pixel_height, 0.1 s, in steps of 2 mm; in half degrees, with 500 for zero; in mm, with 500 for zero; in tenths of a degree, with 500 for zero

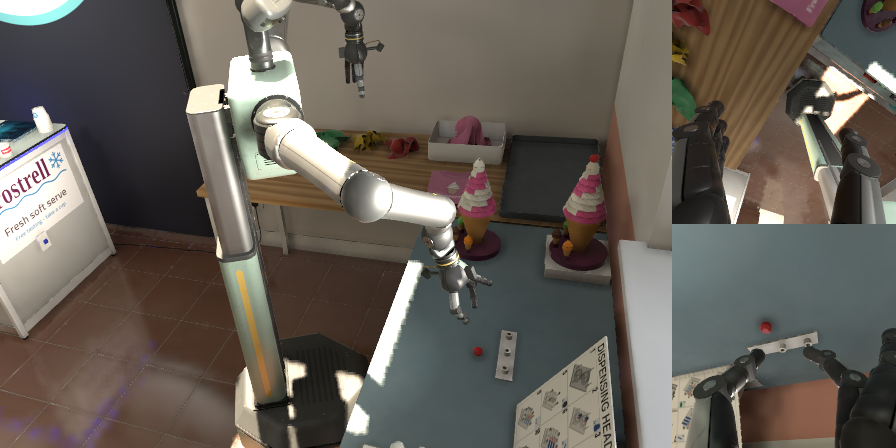R 247 1013 1076, 33 92 -19, 53 -1 85, 44, tips 0 -32 145, 23 102 129, 0 30 147, -23 102 130. L 10 657 1816, 0 100 0, 13 0 -99, 126, tips 0 76 145, 23 -74 147, 0 -74 147, -23 -74 147. Base. Camera 1902, -5 55 83, 100 10 0

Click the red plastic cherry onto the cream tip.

R467324432498498496501t500499500i500500500m500501500r500500500 L357085622500500500500 B500500500
